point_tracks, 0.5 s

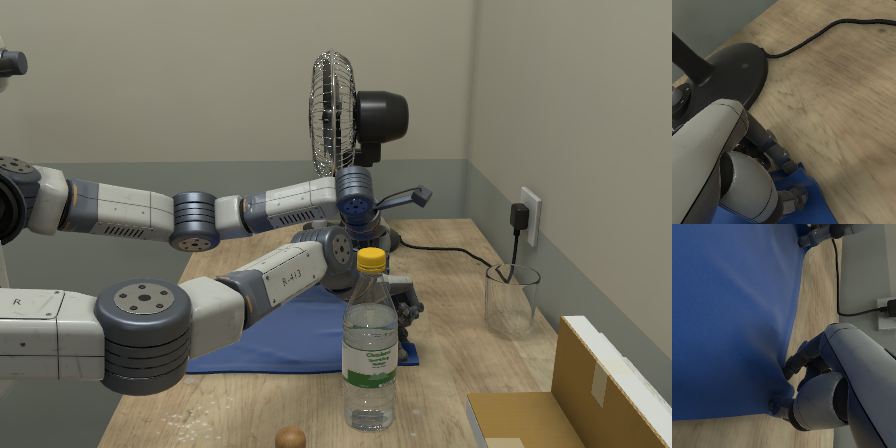R 91 176 886, 47 87 15, 28 -31 91, 4, tips 14 39 125, 15 71 126, 6 44 74, -10 40 66, -22 39 60. L 85 95 1120, 16 93 32, -11 34 -93, 9, tips 16 -22 124, 17 -49 124, 6 -44 74, -10 -40 66, -22 -40 59. Camera 1351, 0 -95 -33
0: (359.9, 275.1, 0.868)
1: (397.8, 352.2, 0.875)
2: (401.0, 343.9, 0.897)
3: (0.014, 0.039, 0.125)
4: (0.015, 0.071, 0.126)
5: (0.006, 0.044, 0.074)
6: (-0.010, 0.040, 0.066)
7: (-0.022, 0.039, 0.060)
10: (373.5, 212.8, 1.082)
11: (382.3, 279.4, 1.106)
12: (383.0, 272.6, 1.134)
13: (0.016, -0.022, 0.124)
14: (0.017, -0.049, 0.124)
15: (0.006, -0.044, 0.074)
16: (-0.010, -0.040, 0.066)
17: (-0.022, -0.040, 0.059)

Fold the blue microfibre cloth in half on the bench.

0: (360.9, 278.4, 0.869)
1: (398.5, 355.1, 0.877)
2: (401.2, 348.2, 0.895)
3: (0.015, 0.047, 0.124)
4: (0.015, 0.070, 0.126)
6: (-0.010, 0.040, 0.067)
7: (-0.021, 0.039, 0.059)
10: (373.8, 214.9, 1.083)
11: (382.3, 280.3, 1.112)
12: (382.8, 275.6, 1.131)
13: (0.016, -0.040, 0.121)
14: (0.019, -0.037, 0.120)
15: (0.006, -0.044, 0.069)
16: (-0.010, -0.040, 0.060)
17: (-0.020, -0.041, 0.055)
